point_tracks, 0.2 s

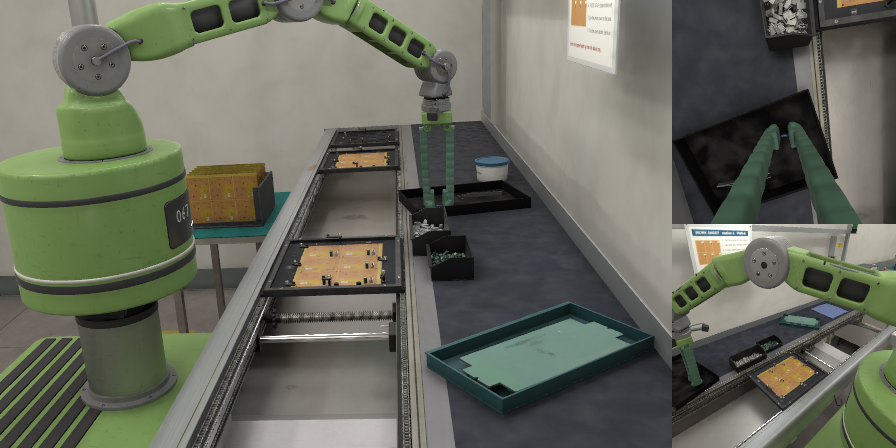R 249 -58 1721, 6 96 29, -99 4 10, 18. Camera 479, -7 -96 -29
0: (436.4, 150.3, 1.687)
1: (445.4, 198.6, 1.719)
2: (429.8, 199.3, 1.723)

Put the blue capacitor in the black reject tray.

0: (436.6, 150.8, 1.687)
1: (446.9, 199.1, 1.719)
2: (428.7, 199.8, 1.723)
